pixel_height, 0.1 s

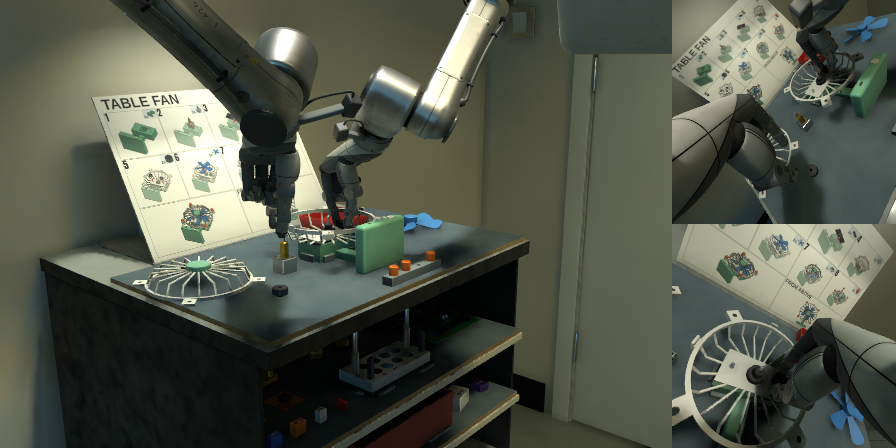R 4 284 1146, 1 100 1, -56 0 83, 6, tips 16 33 134, 17 64 135, 7 47 74, -11 43 66. L -83 233 927, 0 100 0, 33 0 -94, 17, tips 15 -27 134, 16 -74 136, 7 -47 80, -11 -43 71. Camera 346, 0 25 97, 100 2 0

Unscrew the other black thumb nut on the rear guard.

R340217063499440501494t502519494i503484494m500500498r500501497 L277221112500500500501t499500500i500500500m500500500r500499500
